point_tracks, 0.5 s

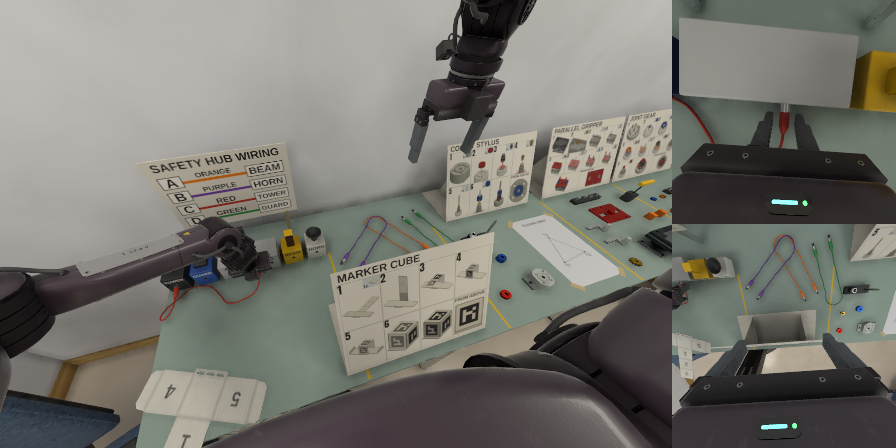R 207 -145 442, 0 67 75, 96 -21 19, 110. L -254 153 729, -10 39 92, 96 -20 19, 30. Base. Head -17 48. Camera 691, 0 -67 -75
0: (467.0, 80.2, 0.352)
1: (410.7, 154.8, 0.429)
2: (467.9, 144.9, 0.454)
10: (247.2, 261.4, 0.619)
11: (264.7, 268.0, 0.733)
12: (248.8, 271.8, 0.724)
base: (0.000, 0.000, 0.000)
head: (-0.291, 0.838)

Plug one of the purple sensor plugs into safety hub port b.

0: (466.0, 80.3, 0.354)
1: (410.2, 154.7, 0.430)
2: (467.3, 144.8, 0.455)
10: (243.3, 256.8, 0.585)
11: (262.3, 264.5, 0.699)
12: (245.6, 268.4, 0.690)
